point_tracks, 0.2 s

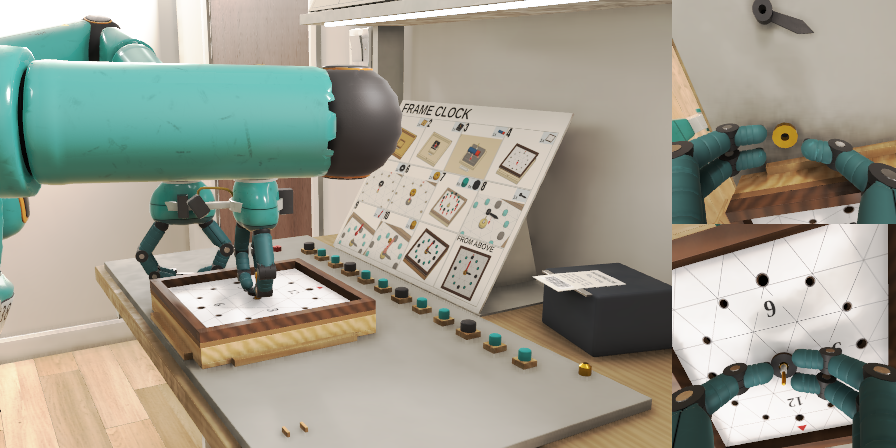R -99 87 913, 0 97 22, -29 -21 93, 15, tips 0 -18 130, 12 15 131, -12 13 131. L -214 83 1028, 0 98 22, 98 -5 21, 29, tips 0 24 130, 12 -22 131, -12 -23 131. Base. Camera 337, -1 -97 -22
0: (255.0, 199.2, 0.886)
1: (260.0, 295.8, 0.897)
2: (254.7, 287.6, 0.929)
3: (0.000, -0.018, 0.130)
4: (0.012, 0.015, 0.131)
5: (-0.012, 0.013, 0.131)
10: (181.6, 198.4, 1.002)
11: (203.1, 279.4, 1.033)
12: (168.2, 281.7, 1.023)
13: (0.000, 0.024, 0.130)
14: (0.012, -0.022, 0.131)
15: (-0.012, -0.023, 0.131)
base: (0.000, 0.000, 0.000)

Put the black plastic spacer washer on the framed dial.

0: (255.2, 203.9, 0.887)
1: (259.0, 298.6, 0.905)
2: (255.9, 293.7, 0.923)
3: (0.000, -0.013, 0.127)
4: (0.012, 0.009, 0.129)
5: (-0.012, 0.009, 0.129)
10: (181.6, 198.4, 1.002)
11: (202.9, 279.5, 1.033)
12: (168.3, 281.7, 1.023)
13: (0.000, 0.023, 0.129)
14: (0.012, -0.023, 0.131)
15: (-0.012, -0.024, 0.131)
